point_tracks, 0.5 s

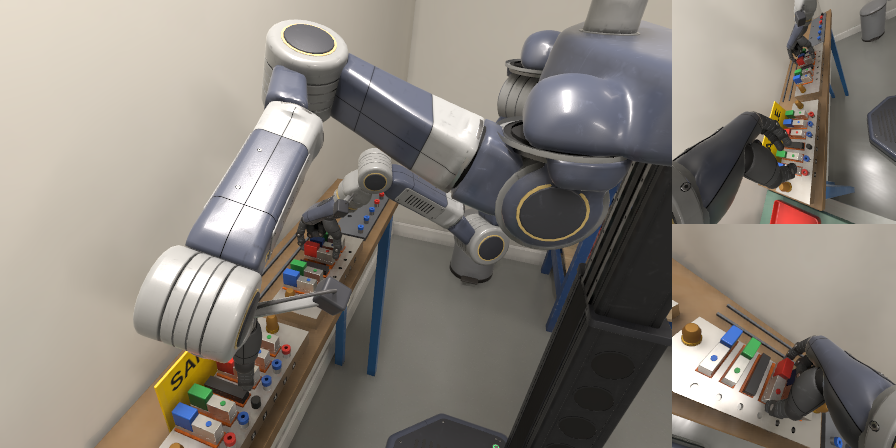R -38 57 906, -1 85 52, -92 -22 33, 44, tips 16 7 125, 16 85 126, 6 45 62, -10 43 56, -22 42 51. L -109 171 486, -1 85 53, 24 51 -82, 27, tips 15 -26 124, 24 -67 125, 6 -67 125, -10 -40 66, -21 -39 59. Base. Camera 581, 2 -85 -52
0: (317.7, 201.2, 0.843)
1: (331.0, 251.4, 0.895)
2: (305.5, 244.7, 0.916)
3: (0.016, 0.007, 0.125)
4: (0.016, 0.085, 0.126)
5: (0.006, 0.045, 0.062)
6: (-0.010, 0.043, 0.056)
7: (-0.022, 0.042, 0.051)
10: (233.2, 288.5, 0.423)
11: (246.2, 380.4, 0.467)
12: (244.1, 349.5, 0.505)
13: (0.015, -0.026, 0.124)
14: (0.024, -0.067, 0.125)
15: (0.006, -0.067, 0.125)
16: (-0.010, -0.040, 0.066)
17: (-0.021, -0.039, 0.059)
base: (0.000, 0.000, 0.000)

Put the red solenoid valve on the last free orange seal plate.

0: (317.5, 200.2, 0.841)
1: (327.8, 249.6, 0.896)
2: (308.4, 244.6, 0.912)
3: (0.019, 0.040, 0.119)
4: (0.018, 0.054, 0.120)
10: (233.8, 288.1, 0.423)
11: (246.6, 380.3, 0.466)
12: (244.5, 349.1, 0.505)
16: (-0.010, -0.040, 0.065)
